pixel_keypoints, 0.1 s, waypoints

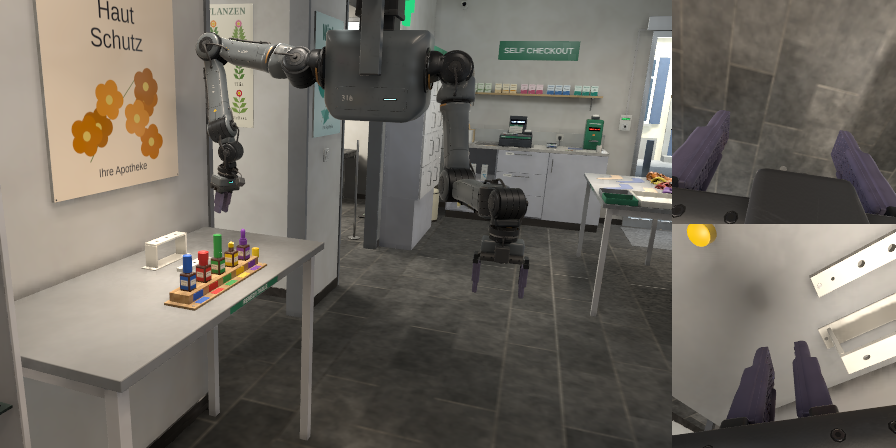R -403 -54 1906, -23 92 33, -60 13 -79, 20. L 385 155 1292, -3 97 24, -96 -10 27, 94. Base. Camera 1473, 3 -97 -24

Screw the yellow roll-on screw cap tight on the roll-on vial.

R401449503400497501392498502 L665523500 B500500500
